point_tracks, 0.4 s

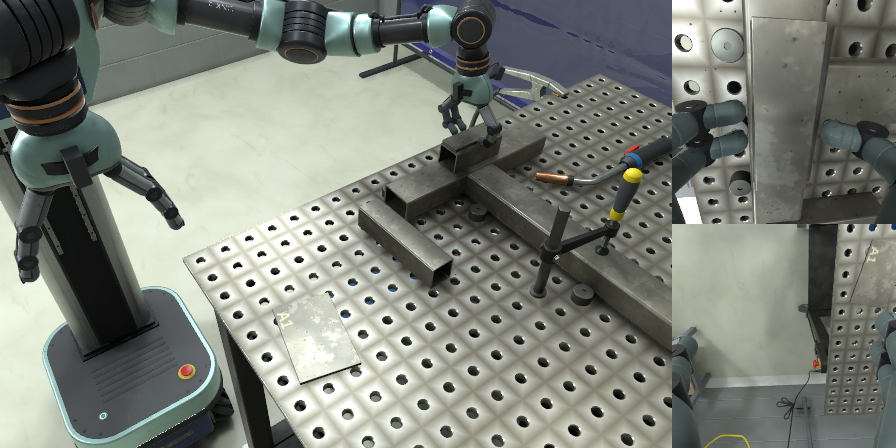R -241 15 587, 0 72 69, 83 -39 40, 126, tips 0 -75 146, 12 74 147, -12 74 147. L 267 -170 1130, 12 77 63, 55 48 -68, 49, tips 0 33 129, 12 -33 131, -12 -32 131. Camera 763, -1 -72 -69
0: (63.1, 142.6, 0.504)
1: (28.2, 267.3, 0.557)
2: (168.8, 210.9, 0.616)
3: (0.000, -0.075, 0.146)
4: (0.012, 0.074, 0.147)
5: (-0.012, 0.074, 0.147)
10: (470.9, 82.5, 1.054)
11: (481.2, 144.6, 1.106)
12: (456.9, 131.6, 1.153)
13: (0.000, 0.033, 0.129)
14: (0.012, -0.033, 0.131)
15: (-0.012, -0.032, 0.131)

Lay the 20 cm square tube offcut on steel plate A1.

0: (63.2, 142.7, 0.504)
1: (28.2, 267.3, 0.557)
2: (168.8, 210.9, 0.616)
10: (471.0, 80.3, 1.051)
11: (483.0, 143.6, 1.100)
12: (455.5, 128.9, 1.153)
13: (0.000, 0.039, 0.137)
14: (0.012, -0.037, 0.138)
15: (-0.012, -0.037, 0.138)
